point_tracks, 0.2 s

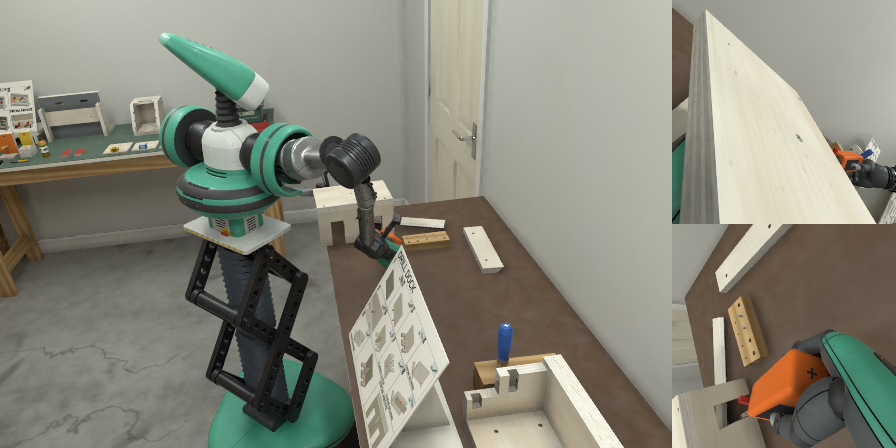R 159 50 1662, -9 -30 95, 76 59 26, 35, tips 8 23 123, 23 71 125, 7 75 125, -10 43 56, -22 41 51. L 66 -52 1903, 10 48 -87, -99 13 -5, 13, tips 14 -30 124, 23 -57 125, 4 -58 125, -12 -58 121, -28 -57 109. Base. Camera 971, -8 -88 -48
0: (395.1, 253.3, 1.548)
1: (380.5, 234.1, 1.655)
2: (393.9, 244.8, 1.669)
3: (0.008, 0.023, 0.123)
4: (0.023, 0.071, 0.125)
5: (0.007, 0.075, 0.125)
6: (-0.010, 0.043, 0.056)
7: (-0.022, 0.041, 0.051)
10: (349.7, 193.4, 2.008)
11: (349.4, 208.8, 1.903)
12: (358.7, 207.6, 1.904)
13: (0.014, -0.030, 0.124)
14: (0.023, -0.057, 0.125)
15: (0.004, -0.058, 0.125)
16: (-0.012, -0.058, 0.121)
17: (-0.028, -0.057, 0.109)
base: (0.000, 0.000, 0.000)

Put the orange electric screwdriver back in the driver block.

0: (411.8, 240.1, 1.529)
1: (397.5, 229.4, 1.644)
2: (407.9, 237.2, 1.650)
3: (0.015, 0.056, 0.111)
4: (0.022, 0.054, 0.121)
5: (0.006, 0.057, 0.119)
6: (-0.010, 0.042, 0.056)
7: (-0.021, 0.041, 0.052)
10: (349.6, 193.3, 2.007)
11: (351.2, 208.5, 1.902)
12: (356.8, 207.7, 1.903)
13: (0.019, -0.068, 0.107)
14: (0.019, -0.037, 0.116)
15: (0.005, -0.048, 0.120)
16: (-0.012, -0.055, 0.120)
17: (-0.027, -0.055, 0.108)
